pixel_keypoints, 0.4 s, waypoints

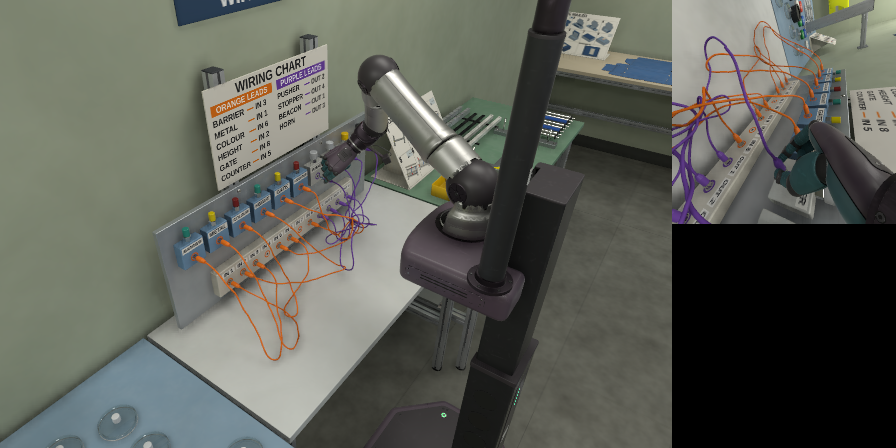R -25 -149 1624, -44 43 79, -59 52 -62, 2, tips 13 35 124, 16 58 126, 7 45 62, -10 43 55, -22 42 51. Base. Camera 1055, 0 -82 -58

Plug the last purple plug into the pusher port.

R504399502490428500488431504t503515495i502486495m500500500r500500501l501499501 B500500500
